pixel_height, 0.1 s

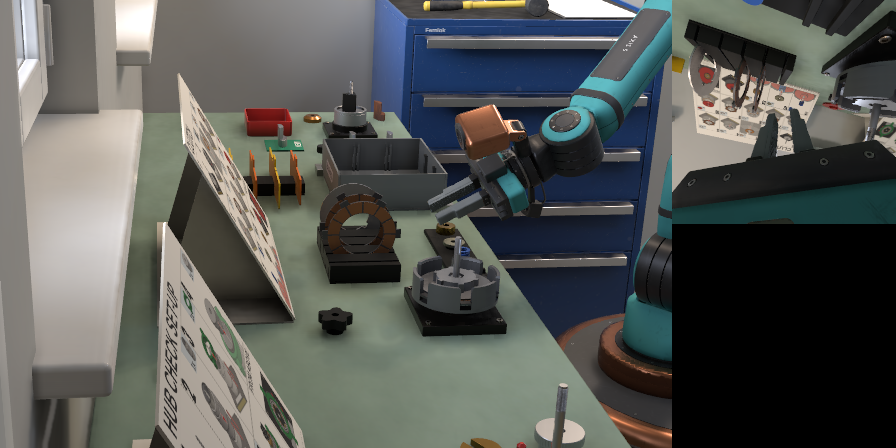R 175 559 1603, -88 46 -14, 36 43 -83, 18. Base. Camera 676, 1 34 94, 100 -3 0

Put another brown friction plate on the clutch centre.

R421203117475520486500 B500500500
